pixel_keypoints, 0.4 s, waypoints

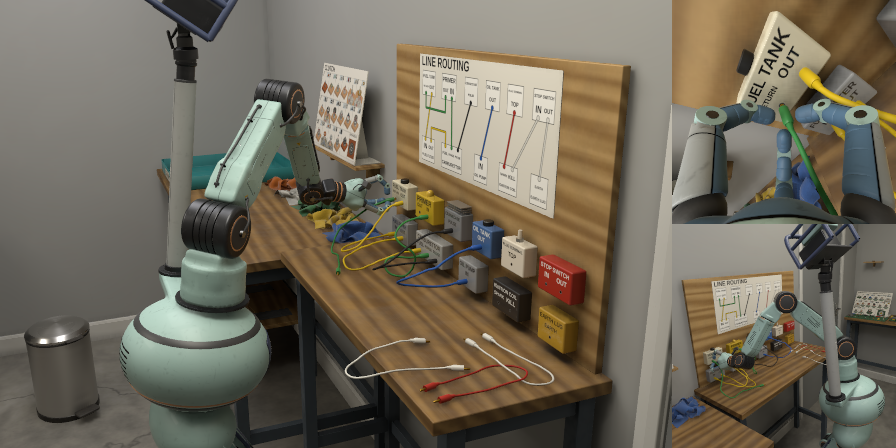R 155 -75 2125, 91 11 39, -20 96 20, 25, tips 0 -19 133, 19 11 133, -17 10 133. Base. Camera 714, -2 -96 -29

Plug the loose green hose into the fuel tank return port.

R514454500552453500550469499t500506500i494496500m506496500 B500500500
